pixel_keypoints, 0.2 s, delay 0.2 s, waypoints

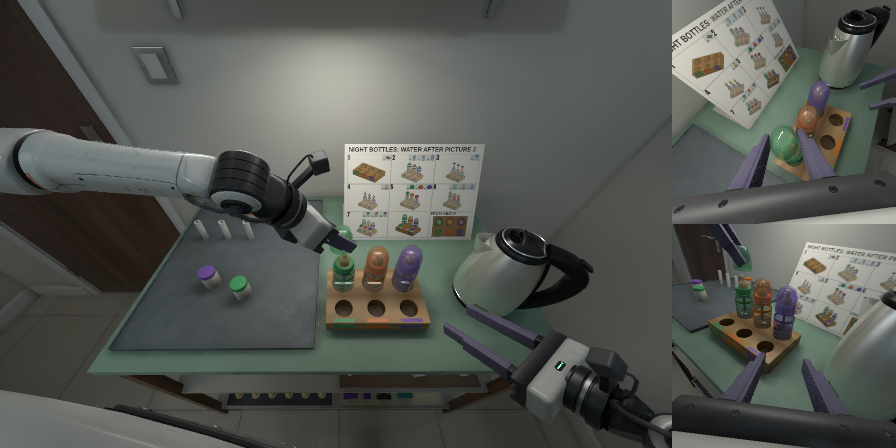R 262 202 465, -47 -18 87, 85 -36 38, 63. L 13 31 484, 50 32 81, 58 57 -58, 47. Base. Head 12 44. Camera 558, 0 -72 -69

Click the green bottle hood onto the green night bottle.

R693705499611659500636628500 L475499485516539490500513484 B500500499 E499500
